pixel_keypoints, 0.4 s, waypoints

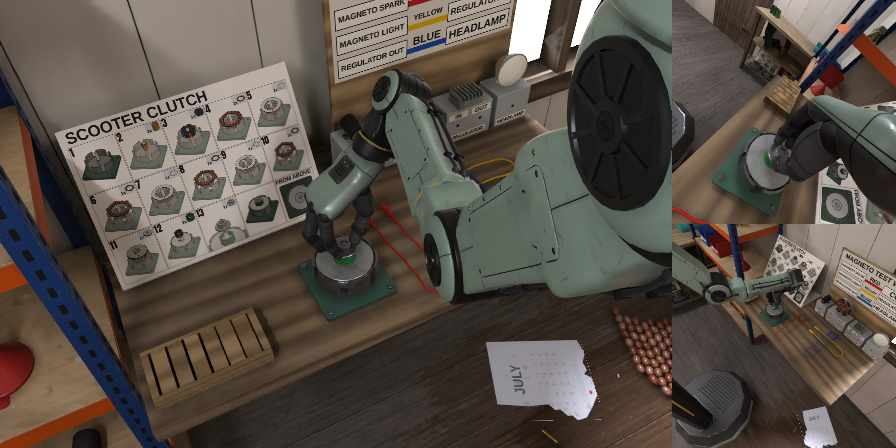R 13 30 1011, 7 70 71, -88 37 -29, 20, tips 20 37 148, 31 72 150, 8 79 150, -13 49 77. Camera 856, -6 -69 -72

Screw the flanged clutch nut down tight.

R502448503514527495499524511t502524492i497486495m500488495r500500496
